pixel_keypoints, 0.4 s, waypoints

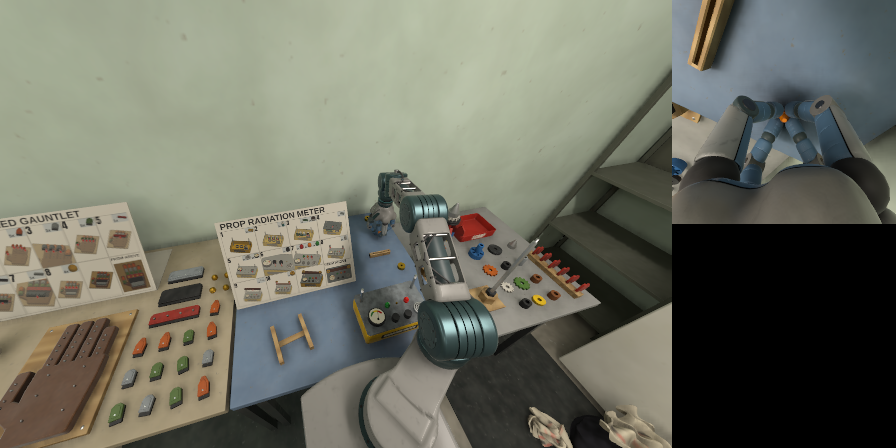R 196 34 1007, 0 73 68, -8 -68 73, 12, tips 0 -14 157, 15 0 157, 0 16 157, -15 0 157. Base. Camera 725, 0 -74 -68

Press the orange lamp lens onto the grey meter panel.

R547475487543509492542505482t500506497i490500495m500490495r510500495 B500500500
